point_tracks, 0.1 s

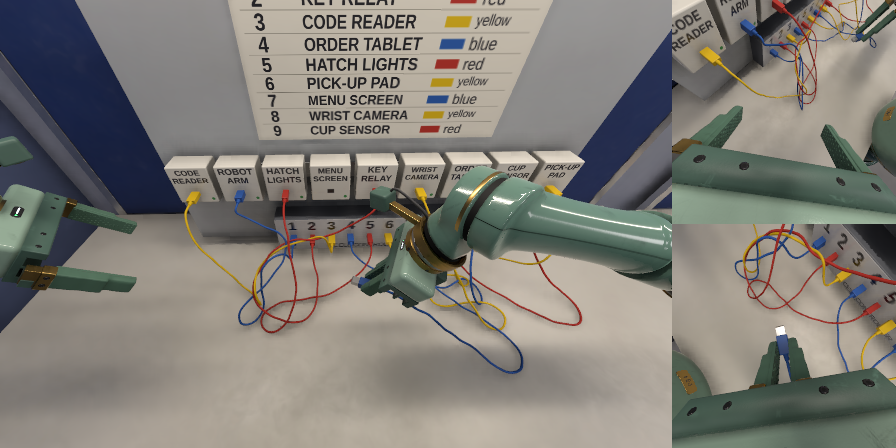R 57 93 401, -45 50 74, 36 -66 67, 14. L -303 40 357, 56 33 76, 49 60 -63, 110. Base. Head -3 44. Camera 498, 0 -72 -70
0: (424.1, 249.4, 0.312)
1: (367.9, 290.3, 0.389)
2: (373.5, 273.0, 0.412)
10: (-13.1, 223.1, 0.266)
11: (120.8, 285.4, 0.317)
12: (124.4, 223.2, 0.398)
base: (0.000, 0.000, 0.000)
head: (-0.053, 0.769)

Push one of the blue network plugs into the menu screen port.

0: (411.7, 241.6, 0.309)
1: (360.1, 275.9, 0.397)
2: (365.5, 266.8, 0.409)
10: (-13.2, 223.0, 0.266)
11: (120.7, 285.3, 0.317)
12: (124.3, 223.3, 0.398)
